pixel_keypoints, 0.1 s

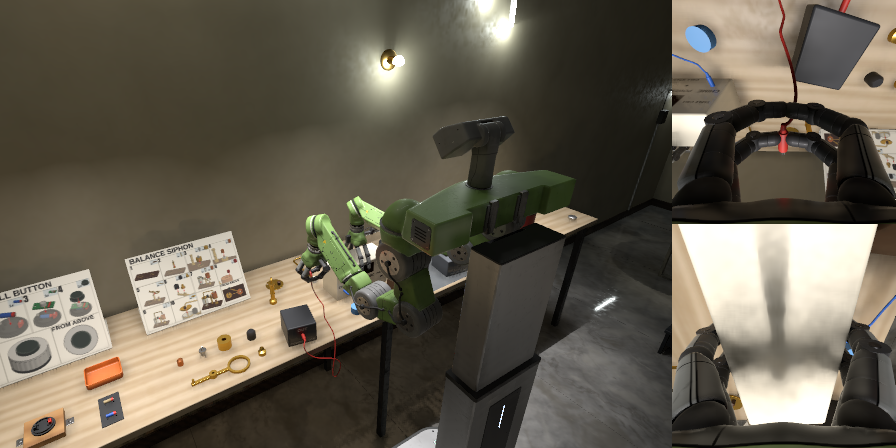R 88 158 1801, 0 89 45, 53 38 -76, 125, tips 18 -71 147, 18 69 148, -18 69 147, -18 -69 147. L -89 200 1538, -13 76 64, -85 25 -46, 0, tips 18 6 129, 18 -3 129, -18 -10 129, -18 10 129. Base. Camera 1085, -1 -89 -45

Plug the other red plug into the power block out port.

R519516500511544495527562505t500527505i500459503m500459503r500544503 L478544500472580498479576502t500489491i500518487m500519488r500481488 B500500500
